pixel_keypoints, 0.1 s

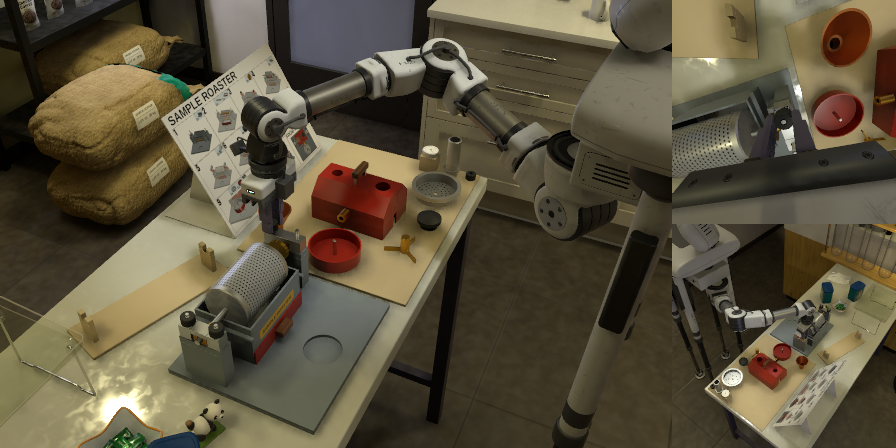R -122 -3 1295, 0 79 62, 51 -53 68, 22. Base. Camera 947, 0 -79 -62

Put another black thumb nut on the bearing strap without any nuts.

R432418501431499509440493493 B500500500
